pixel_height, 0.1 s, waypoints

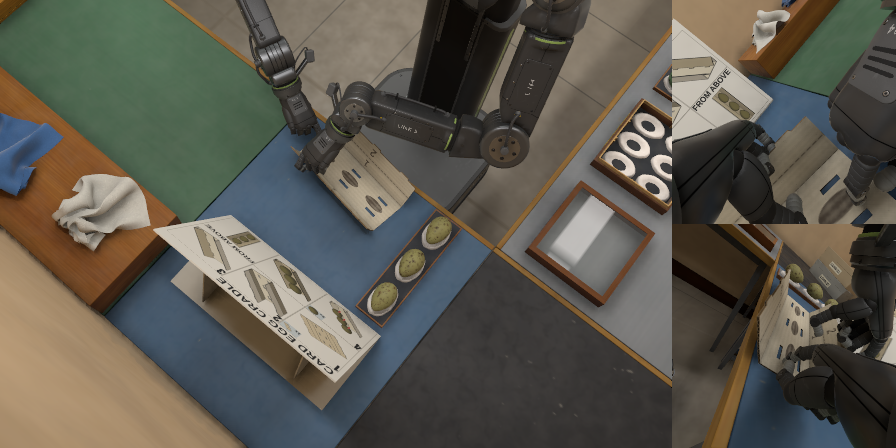R -58 1412 696, 2 100 -2, 50 -3 -87, 0, tips 28 66 79, 24 92 102, 5 34 54, -8 32 49, -18 31 46. L -32 1373 599, 2 100 1, 81 -2 59, 30, tips 13 -10 91, 13 -69 91, 5 -37 62, -8 -34 55, -18 -33 50. Base. Camera 1419, 1 95 31, 100 -1 0

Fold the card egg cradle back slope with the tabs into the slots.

R305128003503500501500t500500500i496490503m500499500r500499501l500500500 L323155045497505504496t500500500i502508498m500500502r500500500l500500499 B501500499
